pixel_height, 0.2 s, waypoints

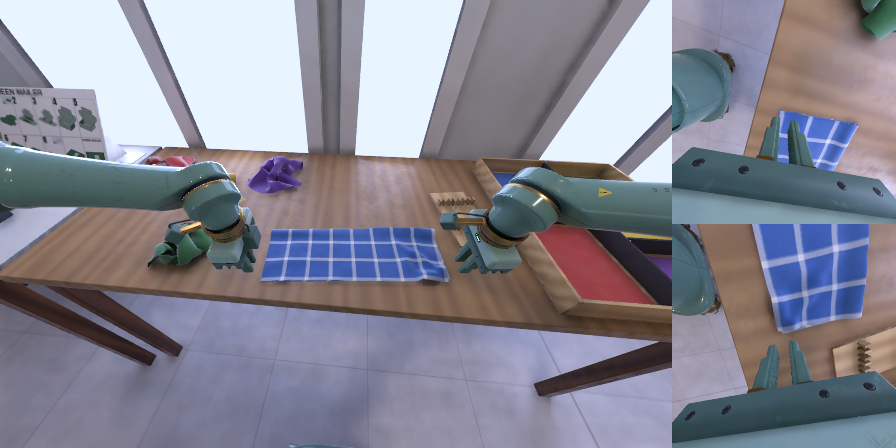R 278 410 288, -1 99 17, -2 -17 99, 16. L -192 414 290, 0 100 9, -1 -9 100, 13. Base. Head 5 45. Camera 495, 0 71 71, 100 0 0

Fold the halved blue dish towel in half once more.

R459261085499505500516 L249263081500496500519 E500500
